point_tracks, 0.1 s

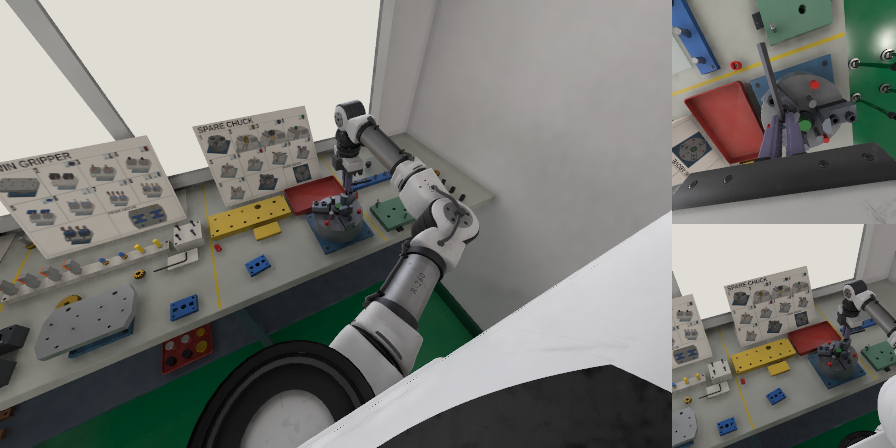R 36 -127 738, 0 66 75, 37 70 -61, 7. Base. Head -26 49. Camera 1479, 0 -66 -75
0: (347.4, 151.7, 0.647)
1: (344.3, 182.0, 0.746)
2: (347.6, 187.0, 0.729)
base: (0.000, 0.000, 0.000)
head: (-0.450, 0.849)

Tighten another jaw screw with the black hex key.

0: (347.4, 151.5, 0.646)
1: (343.6, 183.0, 0.741)
2: (348.2, 185.7, 0.732)
